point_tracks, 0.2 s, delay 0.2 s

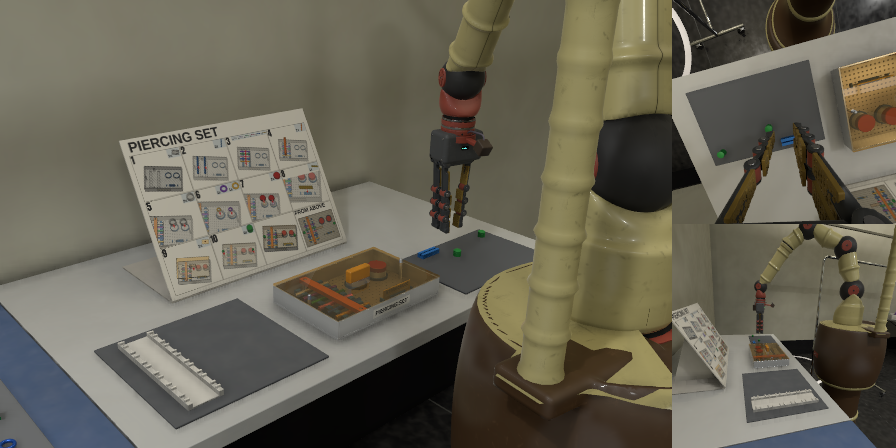R 225 -11 1414, -3 93 37, -87 16 -47, 30. Base. Camera 605, 2 -93 -37
0: (453.9, 159.0, 1.370)
1: (458.5, 215.5, 1.426)
2: (438.6, 219.4, 1.402)
base: (0.000, 0.000, 0.000)

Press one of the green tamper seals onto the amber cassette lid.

0: (464.7, 166.8, 1.401)
1: (467.3, 220.7, 1.462)
2: (451.7, 226.6, 1.431)
